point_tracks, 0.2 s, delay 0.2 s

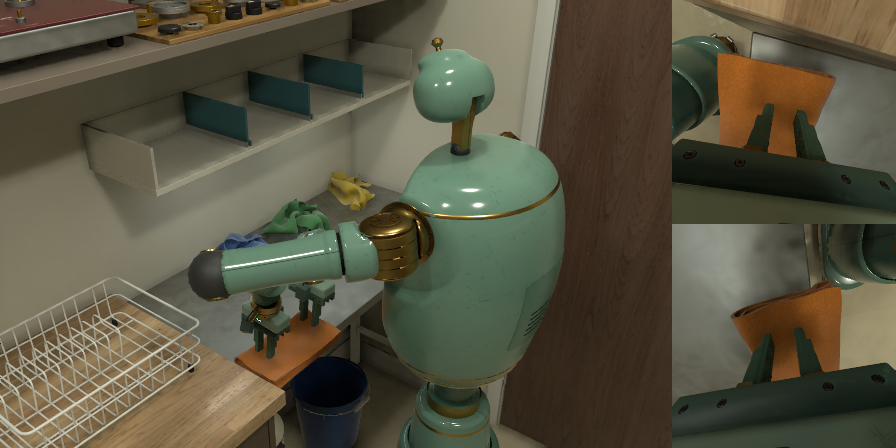R -67 238 1692, -8 89 46, 79 33 -51, 26. L -168 297 1589, -7 85 53, -79 -37 49, 26. Base. Camera 1919, -1 -88 -48
0: (311.4, 276.9, 1.637)
1: (301.6, 313.6, 1.703)
2: (315.6, 321.0, 1.680)
10: (264.9, 308.9, 1.525)
11: (256.9, 343.9, 1.600)
12: (271.2, 352.9, 1.577)
base: (0.000, 0.000, 0.000)

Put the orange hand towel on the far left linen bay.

0: (314.0, 260.5, 1.645)
1: (302.2, 296.7, 1.715)
2: (320.2, 305.8, 1.685)
10: (268.1, 302.3, 1.510)
11: (254.8, 333.4, 1.592)
12: (273.0, 346.5, 1.566)
